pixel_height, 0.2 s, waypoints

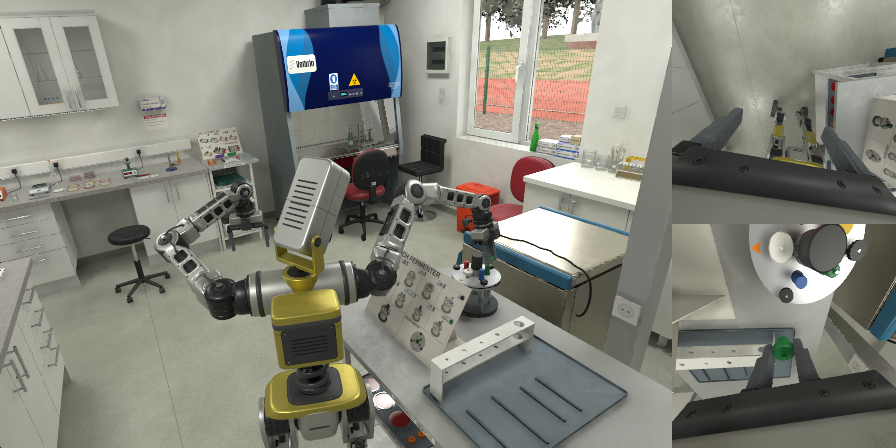R 504 729 1324, 20 96 -18, 73 -2 68, 26. L -351 631 1351, 0 100 0, 99 0 14, 110. Base. Camera 1004, -3 39 92, 100 7 0

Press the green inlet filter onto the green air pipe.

R490252276499467499475 L250244373 B500500500
